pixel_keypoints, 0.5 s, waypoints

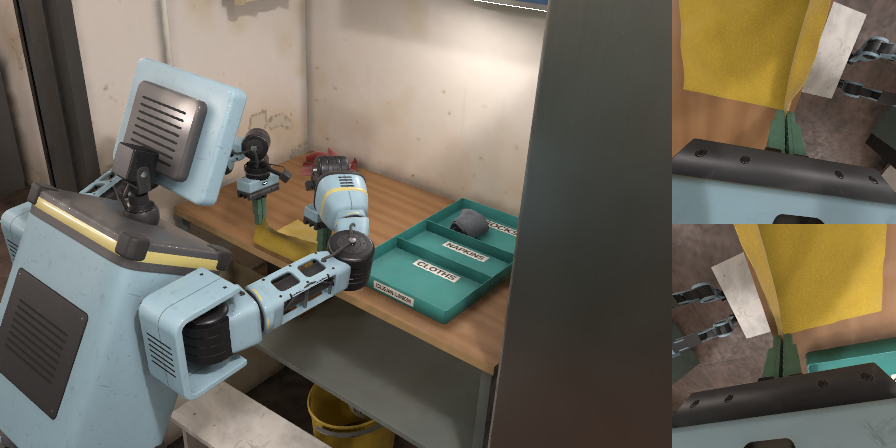R -32 57 1789, -10 88 46, 70 -27 66, 2. L -203 -13 1923, 1 93 38, -62 30 -72, 2. Base. Camera 969, 0 -88 -47

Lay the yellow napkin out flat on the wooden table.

R499470503484534501493531504 L423425510423491505426490502 B500500500
